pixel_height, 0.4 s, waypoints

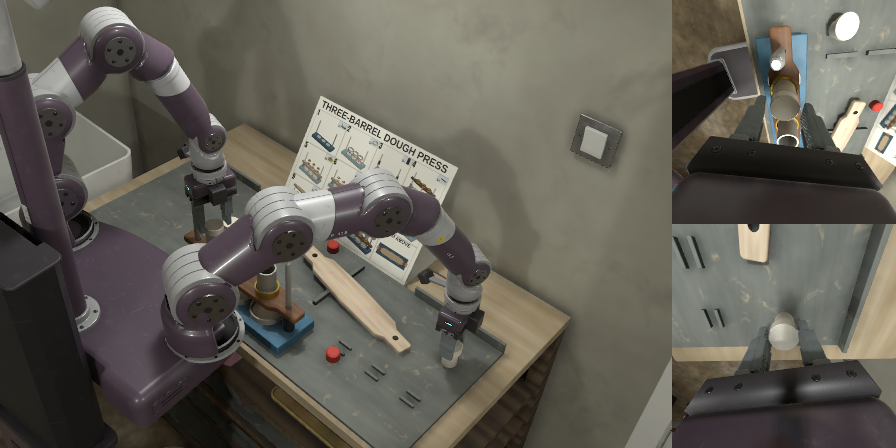R 280 1152 980, 0 100 0, 55 0 83, 40. L -220 1033 1202, -1 100 0, 85 1 53, 50. Base. Camera 1226, 3 65 76, 100 -4 0

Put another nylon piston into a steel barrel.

R446328114500500500497 L217206215500500500500 B500500500
